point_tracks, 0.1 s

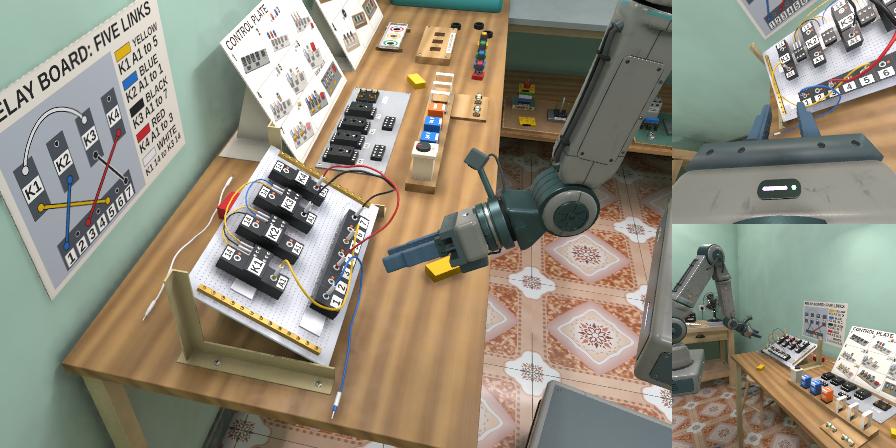R 80 46 785, -90 33 30, 24 -20 95, 36. Base. Camera 708, -1 -77 -64
0: (481.3, 227.8, 0.749)
1: (391.7, 262.8, 0.759)
2: (397.6, 252.2, 0.811)
base: (0.000, 0.000, 0.000)

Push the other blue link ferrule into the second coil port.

0: (479.6, 220.6, 0.738)
1: (392.4, 264.9, 0.744)
2: (402.4, 263.7, 0.798)
